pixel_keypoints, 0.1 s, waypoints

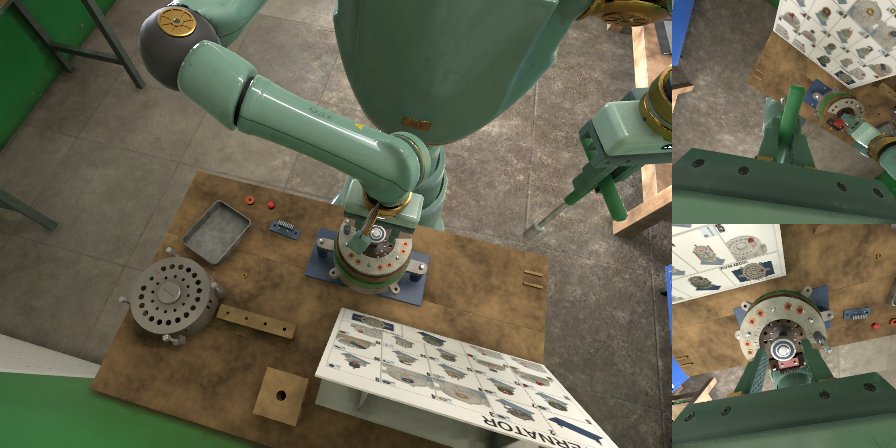R 71 13 668, -1 41 91, -96 -25 10, 47. L 316 -51 466, 0 41 91, -100 6 -3, 14. Base. Camera 1574, 0 -41 -91

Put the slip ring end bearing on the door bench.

R547465513557518510521504510 L834338499747436500762434499 B500500499
